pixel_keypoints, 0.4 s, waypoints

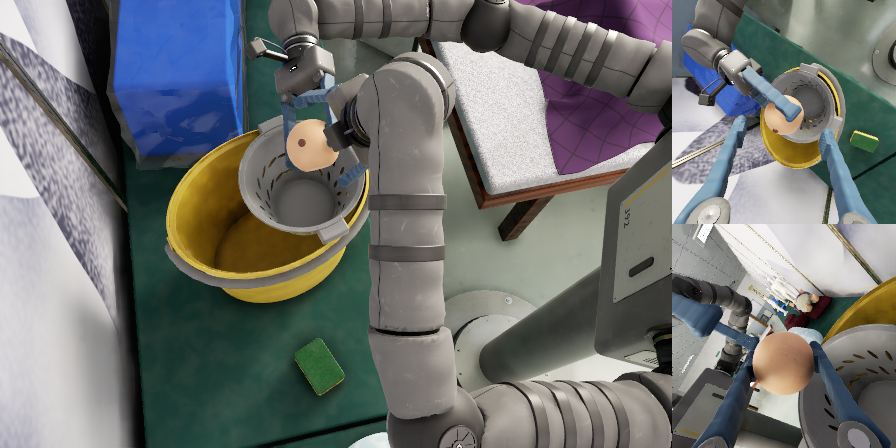R -35 -116 852, 13 95 -28, -73 28 62, 77. L -11 -122 774, -32 0 95, 48 86 17, 112. Camera 1127, 2 -39 -92

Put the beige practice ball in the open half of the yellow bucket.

R469290500494376508462401492 L500367617496440599454327601
